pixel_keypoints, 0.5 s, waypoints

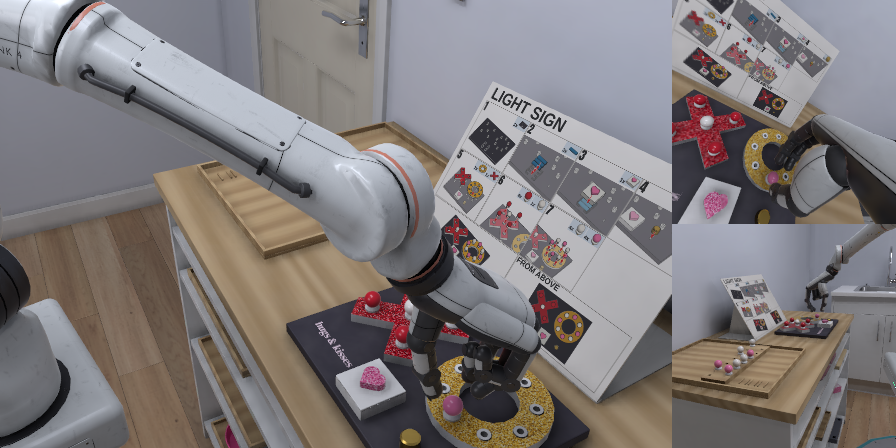R 136 177 732, -7 85 52, 96 -8 27, 31, tips 21 40 177, 33 92 178, 9 92 178, -14 56 90, -31 57 80. Base. Camera 639, 0 -84 -54

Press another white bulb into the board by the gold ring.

R571458688543578673580569674t500500500i500500500m500500500r500501504l501499505
